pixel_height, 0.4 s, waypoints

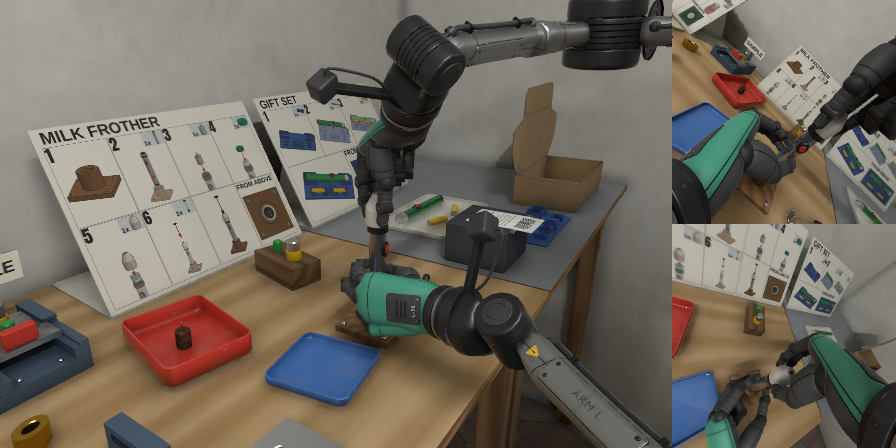R 49 212 633, 0 100 1, -23 -1 97, 25, tips 16 26 125, 24 66 126, 6 66 125, -11 43 56, -22 42 51. L 47 294 626, -6 17 98, 100 0 6, 17, tips 15 -29 124, 24 -61 126, 6 -61 125, -10 -43 56, -22 -41 51. Base. Camera 383, -1 34 94, 100 2 0

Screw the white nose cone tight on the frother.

R377211170500500500512t500492500i500507500m500507500r500499501l500499501 L375270089500500500485t502481494i498512496m500508496r500501500l501501501
